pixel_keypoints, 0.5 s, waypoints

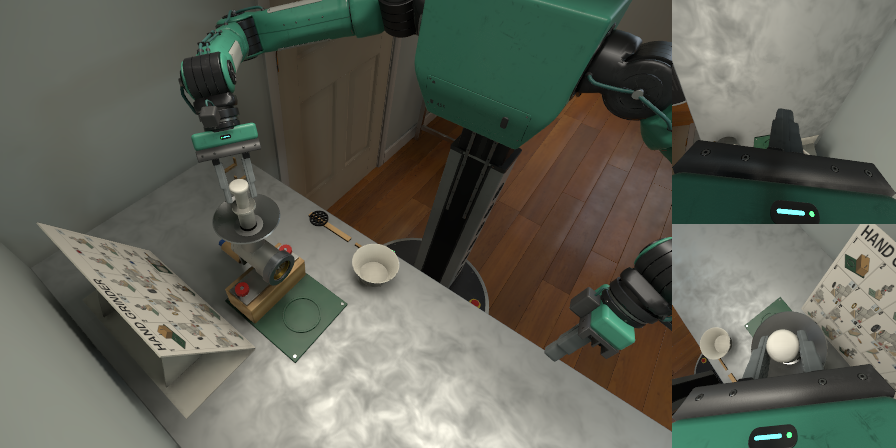R -179 -57 715, 19 94 30, -94 26 -24, 35. L 354 205 615, -44 69 58, -55 30 -78, 0. Base. Camera 864, 2 -63 -77

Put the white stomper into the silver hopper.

R389367516418457514394466517 L781626500 B500500500
